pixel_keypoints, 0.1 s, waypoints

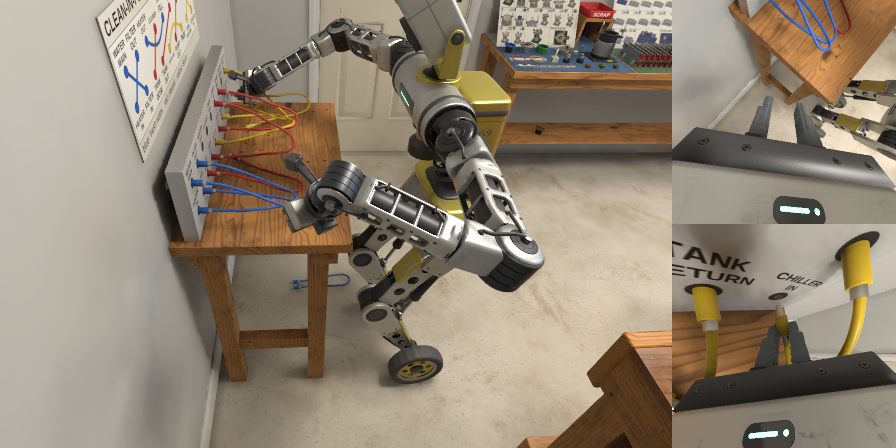R -348 -475 1558, -57 -1 82, -1 -100 -2, 16. L -66 -4 838, -35 27 90, 83 -36 43, 31. Base. Camera 1590, 4 -73 -69

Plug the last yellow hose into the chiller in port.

R418293502405310501405302502 L485466501476489500454503500 B500500500
